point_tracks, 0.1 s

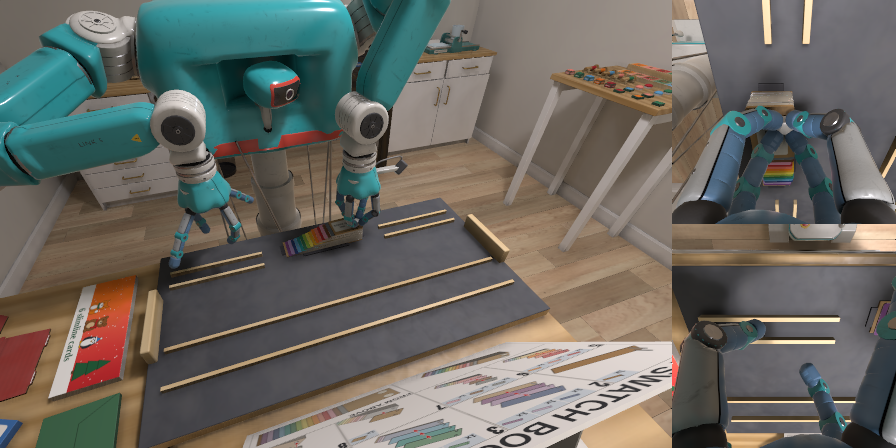R -218 16 585, 1 76 65, 89 29 -34, 45, tips 0 -29 123, 96 0 108, 0 29 123, -96 0 108. L 42 -11 655, 1 76 65, 89 29 -35, 8, tips 0 12 122, 11 0 122, 0 -10 122, -11 0 122. Base. Camera 495, -1 -76 -65
0: (198.2, 176.4, 0.507)
1: (203.6, 226.7, 0.596)
2: (230.7, 237.2, 0.574)
3: (0.000, -0.029, 0.123)
4: (0.096, 0.000, 0.108)
5: (0.000, 0.029, 0.123)
6: (-0.096, 0.000, 0.108)
10: (357.8, 167.1, 0.577)
11: (361.8, 219.8, 0.650)
12: (349.2, 215.9, 0.660)
13: (0.000, 0.012, 0.122)
14: (0.011, 0.000, 0.122)
15: (0.000, -0.010, 0.122)
16: (-0.011, 0.000, 0.122)
base: (0.000, 0.000, 0.000)

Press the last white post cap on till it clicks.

0: (198.1, 176.4, 0.507)
1: (203.5, 226.7, 0.596)
2: (230.8, 237.3, 0.574)
3: (0.000, -0.030, 0.123)
4: (0.096, 0.000, 0.109)
5: (0.000, 0.030, 0.123)
10: (357.8, 168.3, 0.579)
11: (359.9, 220.1, 0.653)
12: (351.0, 217.4, 0.660)
13: (0.000, 0.006, 0.119)
14: (0.003, 0.002, 0.118)
15: (0.000, -0.002, 0.118)
16: (-0.002, 0.002, 0.117)
